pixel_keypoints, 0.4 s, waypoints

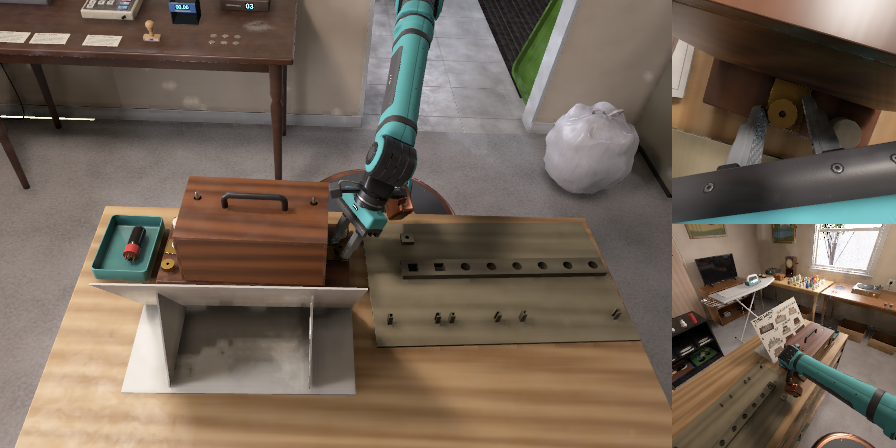R 11 47 1214, -44 76 48, -49 -65 58, 37. Camera 954, 5 -69 -72

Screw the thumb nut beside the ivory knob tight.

R530466500509541502499523494
